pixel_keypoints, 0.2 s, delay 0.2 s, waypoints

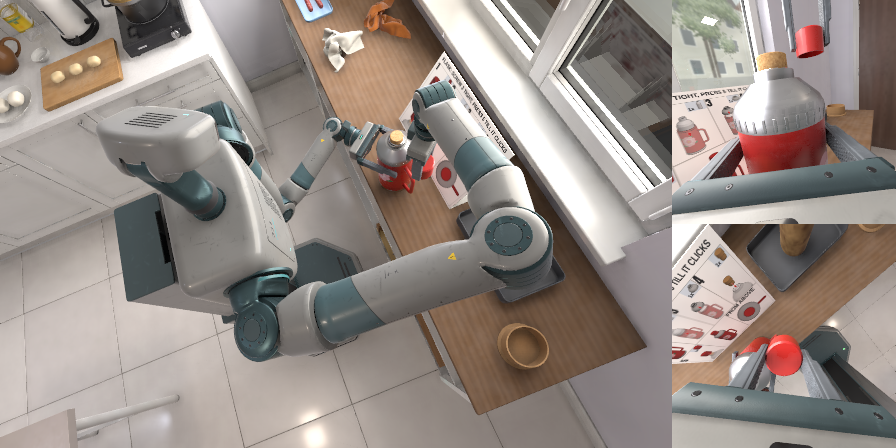R 233 -158 922, 14 32 94, -49 84 -22, 59. L 217 -215 1114, 85 44 -28, -50 84 -20, 118. Base. Camera 1174, -15 -32 -94

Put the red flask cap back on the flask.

R568328536572354530561383533 L533380500556424501573378499 B500501500
